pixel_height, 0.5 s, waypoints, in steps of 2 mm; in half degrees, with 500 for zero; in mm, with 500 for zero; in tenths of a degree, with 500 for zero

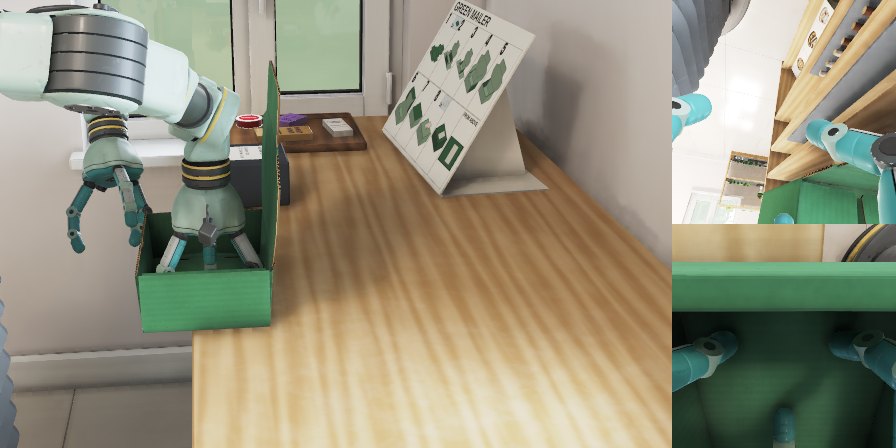R -162 557 1271, -1 100 1, -92 -1 40, 74, tips 0 -45 147, 39 22 146, -39 23 147. L -324 569 1511, 16 81 -57, 60 37 71, 97, tips 0 26 146, 55 -32 147, -68 -40 145. Base. Camera 1355, 0 34 94, 100 0 0

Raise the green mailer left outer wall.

R210300393500500499499t500499501i494498500m495504501 L108264372466486493501t500500501i500500500m500500500
